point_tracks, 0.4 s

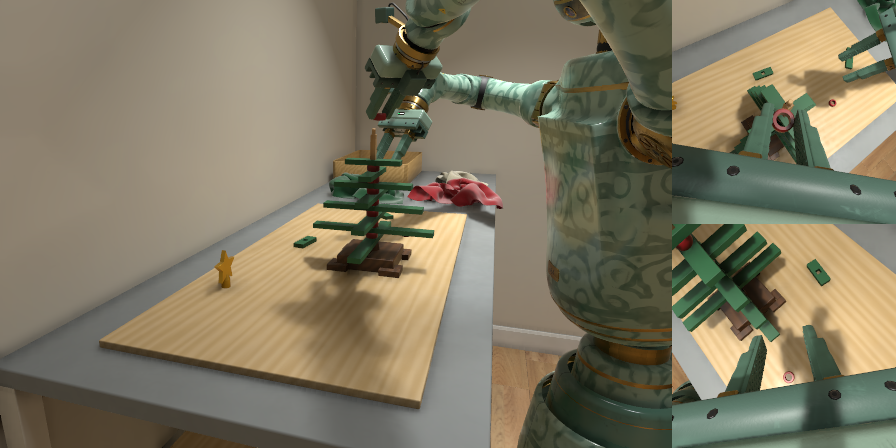R 113 -144 1080, -45 87 -20, -67 -18 72, 40. L 78 -200 855, -33 54 77, 89 -10 45, 23. Base. Camera 341, 0 -96 -26
0: (408.2, 114.1, 1.104)
1: (396.0, 159.6, 1.058)
2: (375.8, 157.3, 1.102)
10: (409.6, 54.6, 0.762)
11: (389.5, 109.9, 0.864)
12: (369.0, 109.8, 0.845)
base: (0.000, 0.000, 0.000)

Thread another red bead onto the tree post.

0: (395.9, 123.5, 1.172)
1: (394.4, 167.6, 1.122)
2: (371.1, 165.9, 1.151)
10: (413.2, 59.1, 0.766)
11: (387.9, 113.6, 0.864)
12: (378.1, 113.6, 0.855)
